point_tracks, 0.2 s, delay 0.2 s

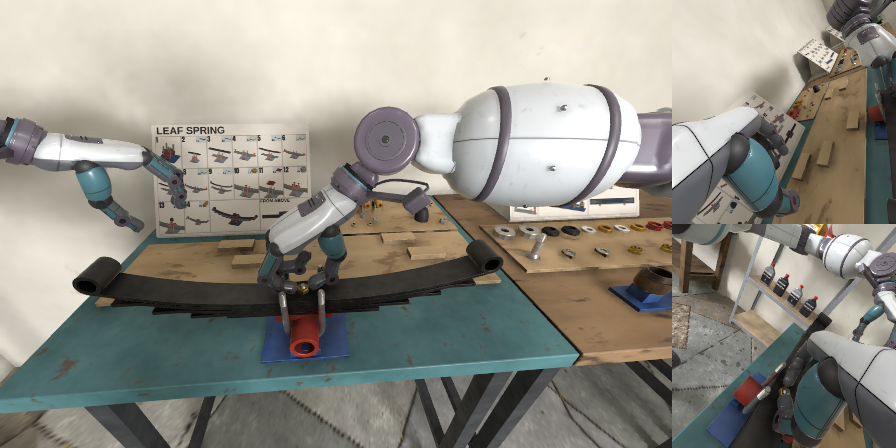R -54 103 414, -7 86 50, -96 7 -26, 5, tips 24 40 133, 26 77 135, 9 54 91. L -335 -26 483, 19 73 66, -69 57 -45, 57, tips 21 -19 153, 30 -97 155, 6 -96 155. Base. Head -4 31. Camera 396, 0 -86 -52
0: (302.0, 222.5, 0.355)
1: (309.3, 286.4, 0.418)
2: (293.5, 288.5, 0.411)
3: (0.024, 0.040, 0.133)
4: (0.026, 0.077, 0.135)
5: (0.009, 0.054, 0.091)
10: (106.2, 150.2, 0.404)
11: (134.1, 221.0, 0.466)
12: (175.3, 198.2, 0.500)
13: (0.021, -0.019, 0.153)
14: (0.030, -0.097, 0.155)
15: (0.006, -0.096, 0.155)
base: (0.000, 0.000, 0.000)
head: (-0.070, 0.542)

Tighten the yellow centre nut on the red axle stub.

0: (300.4, 222.1, 0.355)
1: (307.9, 285.7, 0.419)
2: (292.4, 289.3, 0.409)
5: (0.009, 0.054, 0.093)
10: (106.3, 150.1, 0.404)
11: (134.3, 220.8, 0.466)
12: (175.3, 198.2, 0.500)
